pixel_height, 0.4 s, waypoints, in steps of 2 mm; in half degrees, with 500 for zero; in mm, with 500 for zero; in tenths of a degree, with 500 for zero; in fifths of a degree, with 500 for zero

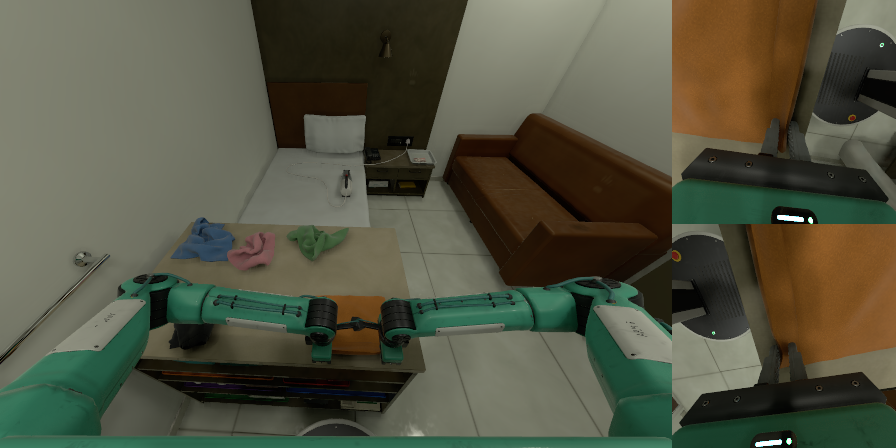R 138 705 234, 0 100 3, 4 -3 100, 14. L -34 705 237, 0 100 2, -4 2 -100, 14. Base. Head 0 42. Camera 1520, 0 67 74, 100 0 0

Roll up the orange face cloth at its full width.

R383348407497500500496 L323347406498500500496 B500500500 E501500
